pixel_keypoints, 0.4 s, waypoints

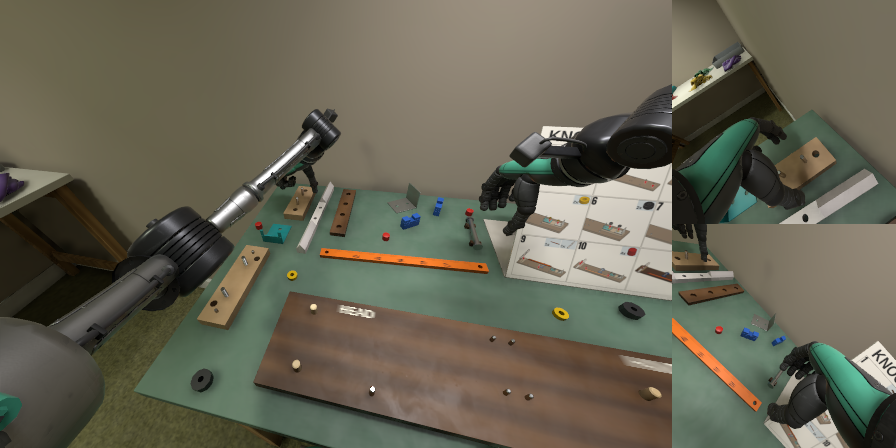R 293 -15 434, 3 74 67, -5 -66 75, 52, tips 15 13 124, 21 80 125, 4 80 125, -12 81 122, -28 83 110. L -105 -107 681, 9 60 80, 94 20 -26, 80, tips 15 1 124, 23 -94 125, 6 -95 125, -10 -40 66, -21 -39 59. Base. Head 12 34. Camera 438, -3 -74 -67

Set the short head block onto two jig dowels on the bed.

R694393501673508495649467505t500500500i500500500m500500500r500500500l500500500 L455404526478455531449451516t500493501i500505500m500504500r500500499l500500500 B500500500 E499500
